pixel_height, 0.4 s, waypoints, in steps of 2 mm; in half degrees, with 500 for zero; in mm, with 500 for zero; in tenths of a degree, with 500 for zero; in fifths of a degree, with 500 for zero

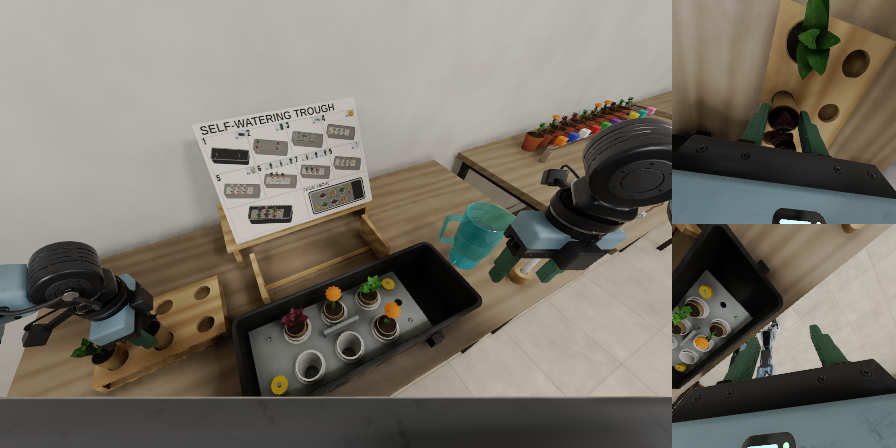R 303 343 220, 0 100 1, 100 0 0, 69. L -375 501 188, 0 100 0, -48 0 88, 40. Base. Head 0 46. Camera 1415, 0 72 70, 100 0 0

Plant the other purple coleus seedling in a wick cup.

R520273536 L114300520500500500494 B500500500
